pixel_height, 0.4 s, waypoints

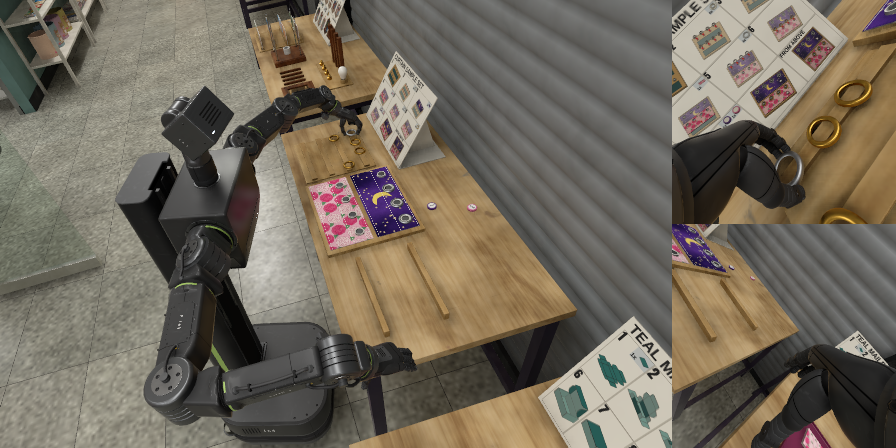R -11 867 441, 0 100 0, 85 0 53, 81, tips 13 -10 103, 18 89 104, 3 89 105, -11 90 102, -24 88 86. L -72 1056 1618, 2 100 0, -100 2 -2, 42, tips 13 -13 105, 20 -67 106, 5 -67 106, -8 -34 53, -17 -33 48. Base. Camera 1065, -9 70 71, 99 13 0

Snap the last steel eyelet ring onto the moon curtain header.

R384371198 L352130034500503500485t500497500i500501500m500502500r500500500l500500501 B500500500
